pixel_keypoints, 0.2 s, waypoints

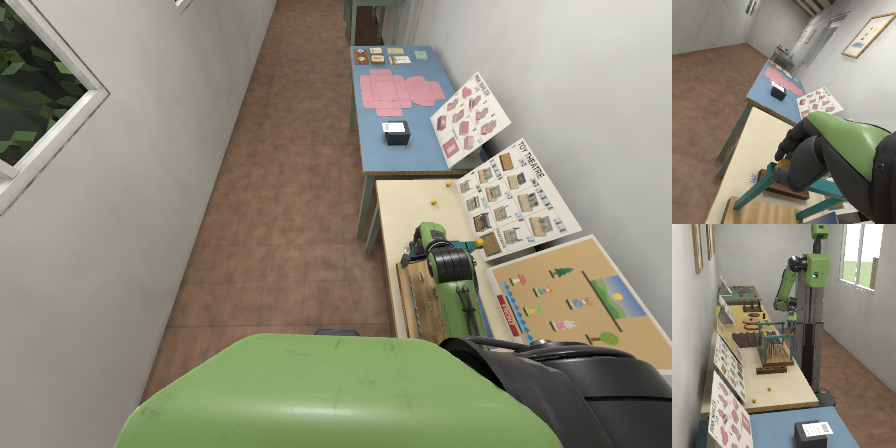R 249 60 676, 4 37 93, 23 -91 35, 12, tips 16 33 123, 24 57 125, 6 64 125, -10 43 56. Base. Camera 1655, 0 -51 -86

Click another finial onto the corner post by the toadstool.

R594507501580537499582518503t500494500i500505500m500505500r500499500
